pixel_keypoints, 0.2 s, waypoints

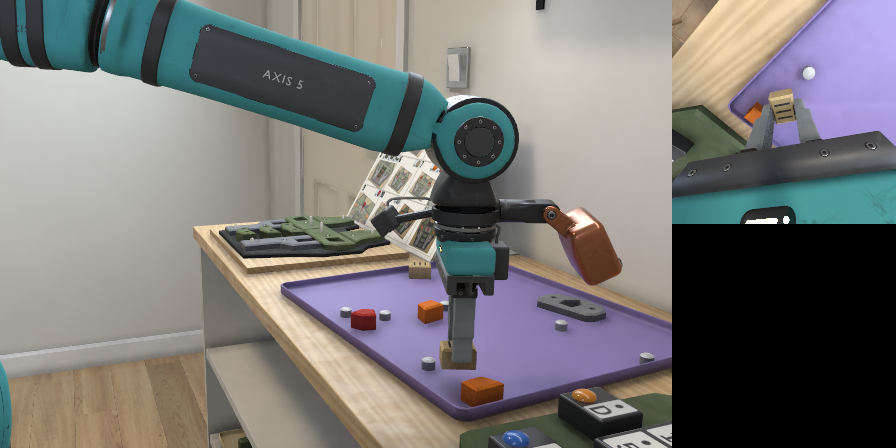R 134 131 754, 0 98 21, 4 -21 98, 27. Base. Camera 333, 0 -98 -21

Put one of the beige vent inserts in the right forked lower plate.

R611451530611617537606602522 B500500500
